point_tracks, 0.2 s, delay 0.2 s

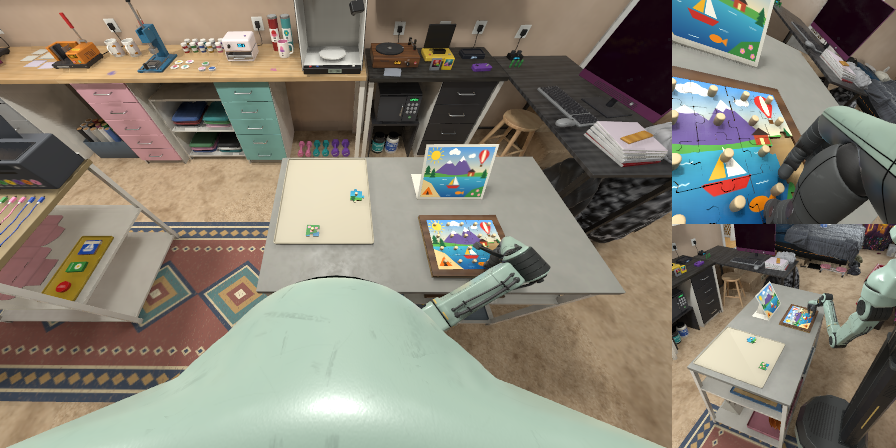R 542 126 782, 6 51 86, 72 -62 32, 14, tips 20 32 148, 20 80 150, 8 52 89, -13 48 80. Base. Head 0 57. Camera 774, -1 -54 -84
0: (511.5, 244.3, 0.679)
1: (487.8, 262.3, 0.777)
2: (492.7, 255.7, 0.788)
3: (0.020, 0.032, 0.148)
4: (0.020, 0.080, 0.150)
5: (0.008, 0.052, 0.089)
6: (-0.013, 0.048, 0.080)
base: (0.000, 0.000, 0.000)
head: (0.000, 1.000)

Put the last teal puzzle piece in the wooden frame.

0: (515.6, 241.5, 0.663)
1: (490.9, 260.1, 0.761)
2: (495.9, 253.4, 0.772)
4: (0.020, 0.079, 0.150)
6: (-0.013, 0.049, 0.080)
